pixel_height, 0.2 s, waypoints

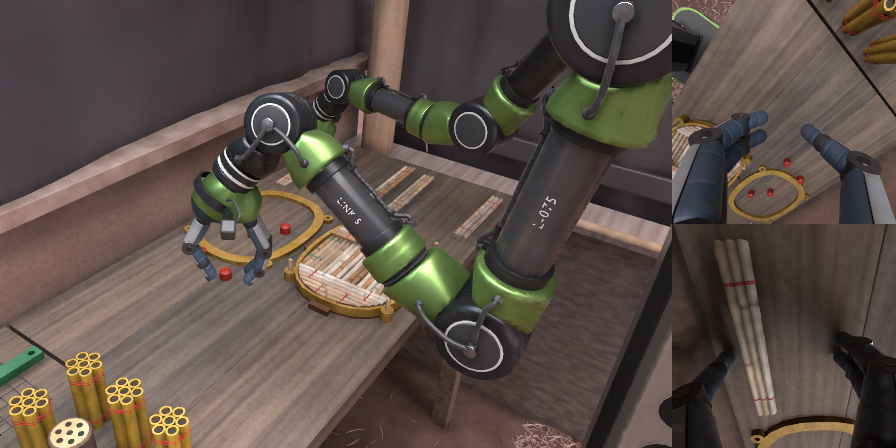R -14 656 1314, -1 100 1, 85 1 -52, 109, tips 0 -64 145, 12 62 146, -12 63 146. L -122 507 682, 0 100 0, -100 0 -8, 36, tips 0 27 145, 12 -26 147, -12 -26 146. Base. Camera 675, 3 53 85, 100 -5 0

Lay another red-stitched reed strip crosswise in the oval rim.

R315167018499500499501t500500500i500500500m500500500 L229269168500500500501t500499500i500500500m500499500 B500500500
